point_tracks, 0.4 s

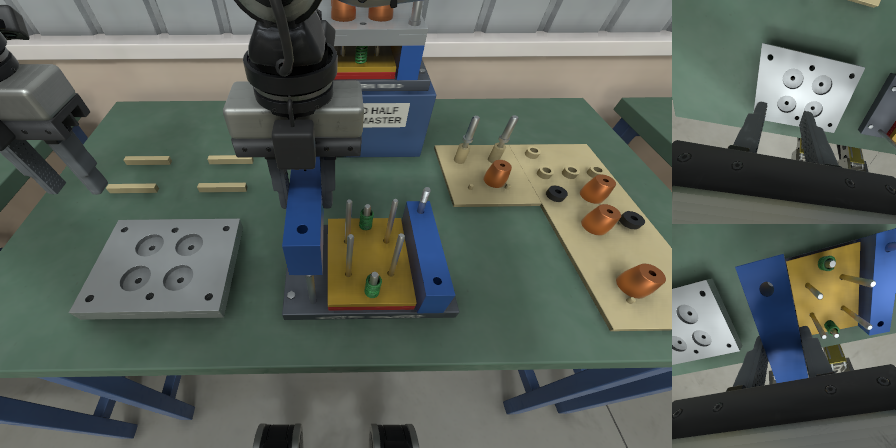R -33 -32 348, 0 62 79, 100 -1 1, 36. L -299 -49 352, 0 61 79, 100 0 0, 39. Base. Head 0 52. Camera 420, 0 -62 -79
0: (293.8, 93.4, 0.254)
1: (280.5, 194.7, 0.348)
2: (330.0, 194.2, 0.348)
10: (-25.0, 75.7, 0.257)
11: (97.8, 180.3, 0.352)
12: (45.7, 180.1, 0.352)
base: (0.000, 0.000, 0.000)
head: (0.001, 0.907)

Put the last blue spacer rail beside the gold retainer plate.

0: (295.0, 98.5, 0.259)
1: (286.0, 197.0, 0.353)
2: (325.9, 196.5, 0.353)
10: (-25.3, 76.0, 0.257)
11: (97.7, 180.5, 0.351)
12: (45.6, 180.3, 0.352)
head: (0.000, 0.906)
